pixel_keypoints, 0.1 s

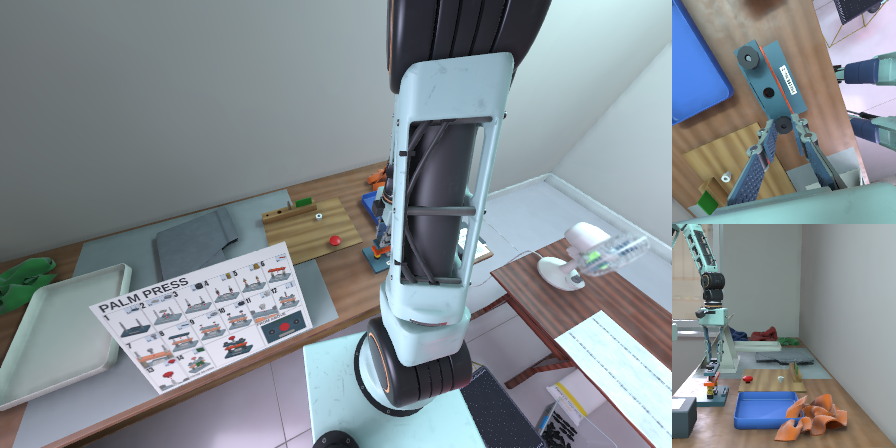R 151 43 725, -1 63 78, 22 76 -61, 26. Base. Camera 736, 0 -63 -78

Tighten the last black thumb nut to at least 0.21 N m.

R552481501544514490547522511
